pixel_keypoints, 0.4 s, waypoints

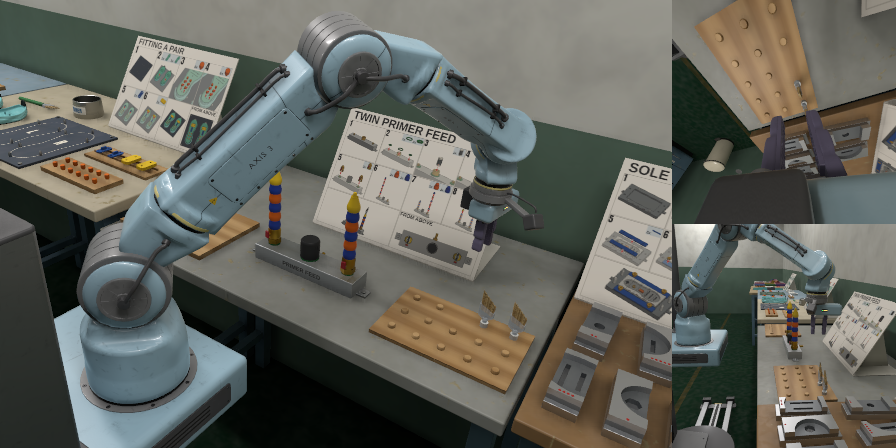R 252 33 984, -7 88 47, 66 -31 68, 23. Base. Camera 662, 7 -88 -47

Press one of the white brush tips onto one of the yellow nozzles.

R700478480679579477687562485 B500500500
